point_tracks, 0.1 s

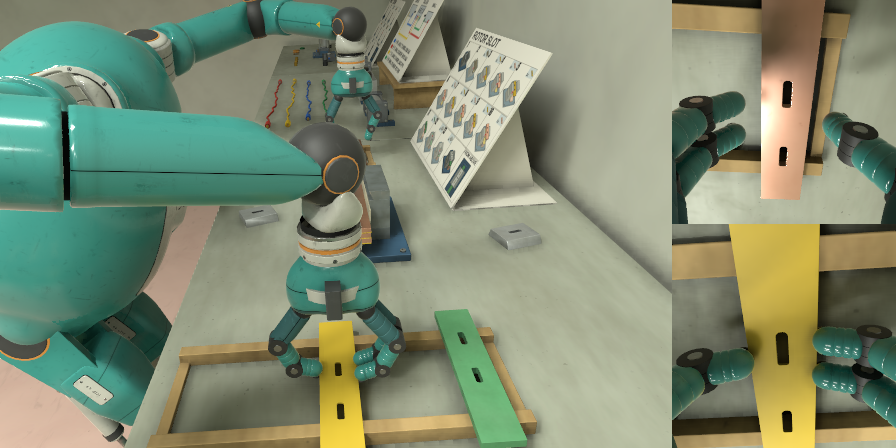R 3 159 567, 6 90 43, 100 -7 1, 32, tips 0 -26 129, 12 24 130, -12 24 130. L 40 -203 1214, 5 90 43, 100 -6 2, 49, tips 0 33 146, 12 -32 146, -12 -33 147. Base. Camera 401, -5 -90 -43
0: (331.3, 275.7, 0.516)
1: (313.5, 374.8, 0.567)
2: (362.7, 371.4, 0.567)
3: (0.000, -0.026, 0.129)
4: (0.012, 0.024, 0.130)
5: (-0.012, 0.024, 0.130)
10: (350.6, 79.9, 1.162)
11: (367.6, 132.8, 1.214)
12: (337.4, 134.6, 1.213)
13: (0.000, 0.033, 0.146)
14: (0.012, -0.032, 0.146)
15: (-0.012, -0.033, 0.147)
base: (0.000, 0.000, 0.000)

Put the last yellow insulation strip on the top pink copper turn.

0: (331.4, 274.7, 0.515)
1: (314.4, 374.0, 0.566)
2: (361.7, 370.8, 0.567)
3: (0.000, -0.024, 0.129)
4: (0.012, 0.023, 0.130)
5: (-0.012, 0.023, 0.130)
10: (350.7, 79.9, 1.162)
11: (367.9, 132.7, 1.214)
12: (337.4, 134.5, 1.213)
13: (0.000, 0.034, 0.146)
